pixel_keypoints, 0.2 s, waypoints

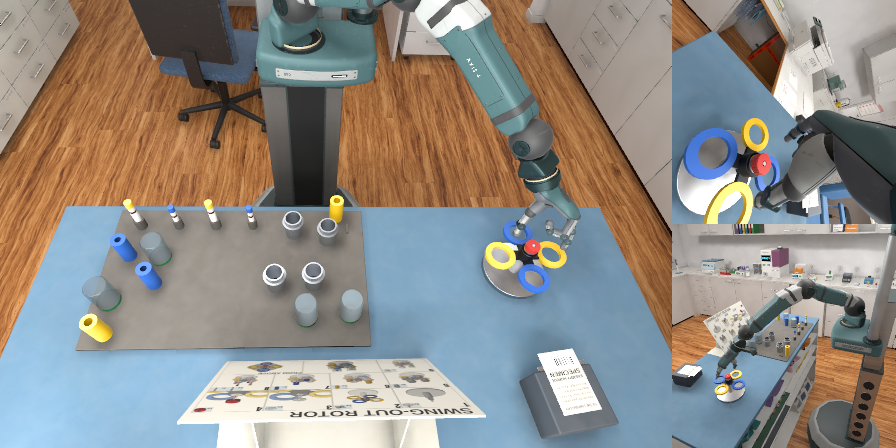R 443 30 861, -15 79 59, 94 29 -15, 57, tips 15 -3 124, 15 96 125, 7 43 74. Base. Camera 862, 4 -56 -83

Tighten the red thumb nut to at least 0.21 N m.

R730450500683510501723528499t500495500i503505500m498505522 B500500500
